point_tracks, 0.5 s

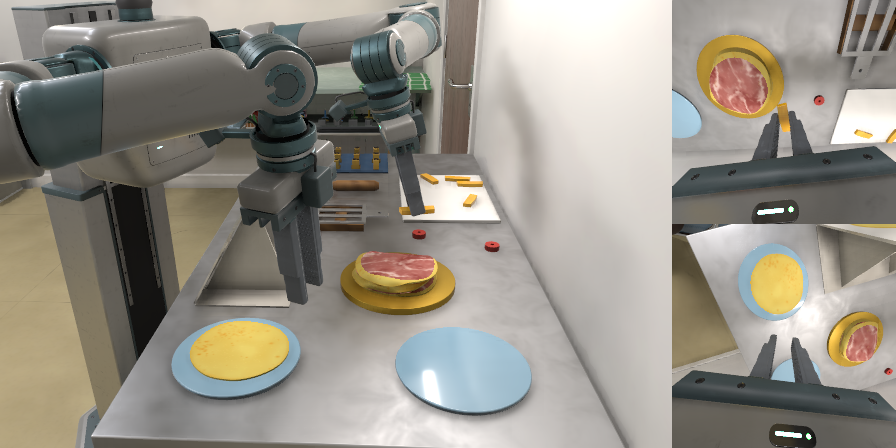R -38 73 692, 9 85 52, 46 -50 74, 28. L 138 -34 980, 28 87 41, -6 -41 91, 18. Camera 478, -2 -91 -41
0: (291.6, 197.0, 0.629)
1: (294.0, 294.2, 0.674)
2: (313.3, 271.8, 0.709)
10: (398.3, 139.5, 0.931)
11: (412.4, 199.6, 0.998)
12: (416.6, 207.9, 0.963)

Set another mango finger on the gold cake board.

0: (291.8, 196.7, 0.630)
1: (294.2, 293.9, 0.674)
2: (313.5, 271.5, 0.710)
10: (374.2, 161.8, 0.894)
11: (390.7, 223.5, 0.958)
12: (393.6, 232.0, 0.926)
